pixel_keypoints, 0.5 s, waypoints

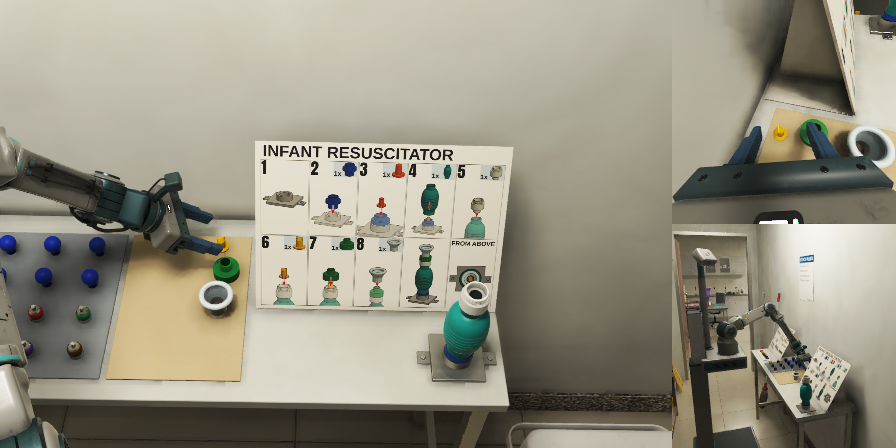R -224 16 1425, 66 26 70, 32 75 -58, 63. Camera 1188, 4 -63 -77

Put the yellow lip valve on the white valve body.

R317482508367482507378534508
